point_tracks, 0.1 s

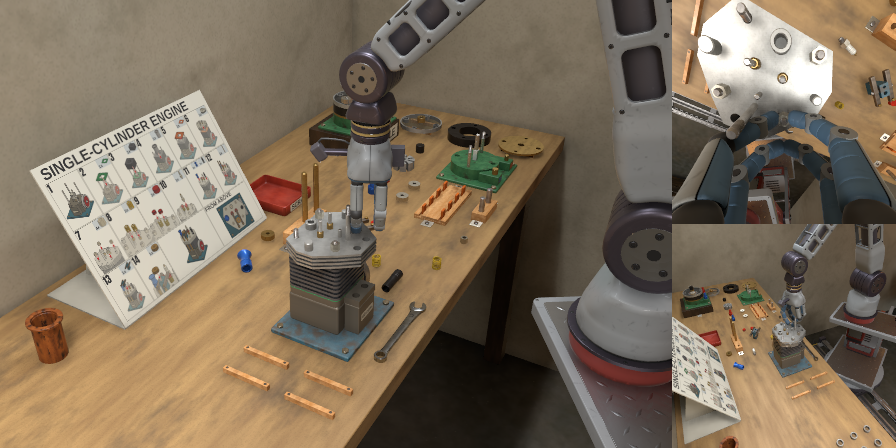R 51 -4 1118, 0 86 52, 4 -52 85, 8, tips 18 -12 146, 18 12 145, -18 5 143, -18 -6 144. Base. Camera 761, 0 -86 -52
0: (368.8, 153.4, 1.055)
1: (366.7, 225.2, 1.106)
2: (366.7, 216.4, 1.130)
3: (0.018, -0.012, 0.146)
4: (0.018, 0.012, 0.145)
5: (-0.018, 0.005, 0.143)
6: (-0.018, -0.006, 0.144)
base: (0.000, 0.000, 0.000)

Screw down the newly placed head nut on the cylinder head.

0: (368.8, 153.4, 1.055)
1: (366.9, 224.0, 1.109)
2: (366.5, 217.6, 1.126)
3: (0.017, -0.012, 0.146)
4: (0.018, 0.011, 0.145)
5: (-0.018, 0.005, 0.142)
6: (-0.018, -0.006, 0.143)
